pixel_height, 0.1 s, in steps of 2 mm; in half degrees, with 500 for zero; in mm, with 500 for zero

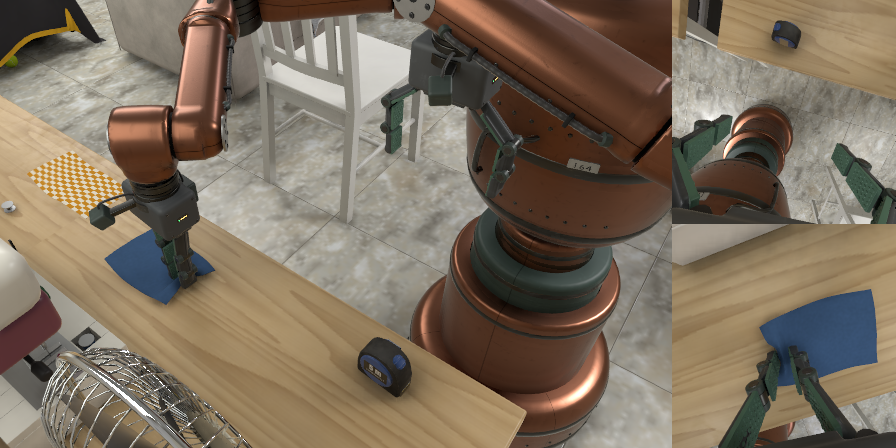R -253 694 594, -2 100 2, -75 -3 66, 18. L 134 483 585, 0 100 0, -80 0 61, 138. Camera 1466, -1 71 71, 100 1 0

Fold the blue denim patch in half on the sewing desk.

R180270386500500500500 L440169492
